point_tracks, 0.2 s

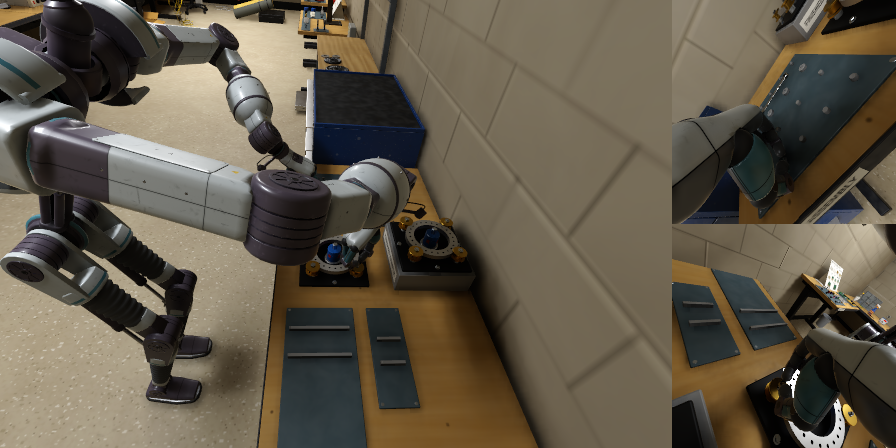R 58 109 927, -9 75 66, -78 36 -51, 0, tips 24 43 133, 28 70 136, 9 56 79. L -122 -149 1268, 0 48 87, -100 -8 4, 1, tips 24 -42 133, 27 -71 135, 9 -54 91. Base. Camera 1554, 8 -74 -66
0: (361.6, 230.6, 0.848)
1: (358.3, 260.3, 0.932)
2: (353.0, 263.3, 0.922)
3: (0.024, 0.043, 0.133)
4: (0.028, 0.070, 0.136)
5: (0.009, 0.056, 0.079)
10: (300.6, 164.3, 1.163)
11: (300.7, 184.1, 1.269)
12: (306.0, 184.5, 1.268)
13: (0.024, -0.042, 0.133)
14: (0.027, -0.071, 0.135)
15: (0.009, -0.054, 0.091)
base: (0.000, 0.000, 0.000)

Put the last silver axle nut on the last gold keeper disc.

0: (361.6, 230.5, 0.848)
1: (358.4, 260.3, 0.932)
2: (352.9, 263.3, 0.922)
3: (0.025, 0.052, 0.129)
4: (0.029, 0.061, 0.131)
10: (301.1, 162.5, 1.163)
11: (300.7, 183.7, 1.266)
12: (305.9, 184.1, 1.265)
13: (0.024, -0.045, 0.132)
14: (0.027, -0.067, 0.134)
15: (0.009, -0.054, 0.087)
